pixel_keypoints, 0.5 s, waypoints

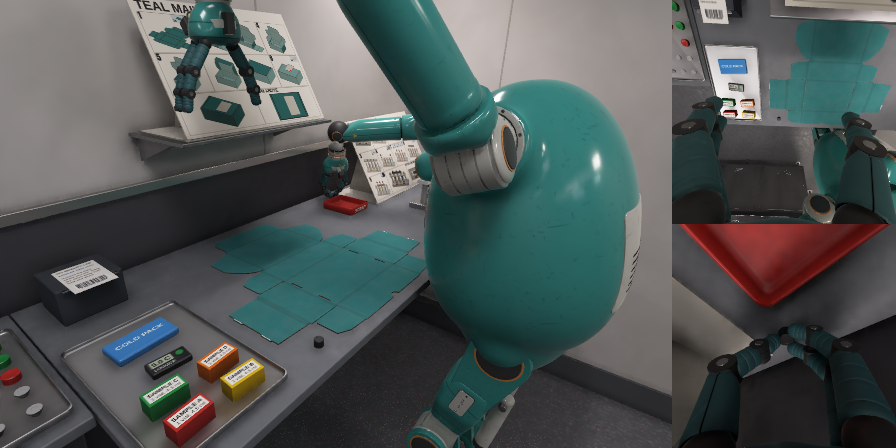R -11 -113 1431, -8 78 61, -95 13 -29, 6, tips 0 -12 144, 12 12 146, -12 11 146. L -197 -215 687, -1 92 38, 62 -29 73, 126, tips 0 75 145, 12 -74 147, -12 -74 147. Base. Camera 461, 0 -92 -38

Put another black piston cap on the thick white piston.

R502388462502434463498435465t500511496i500490496m500490496 L379197499 B500500500
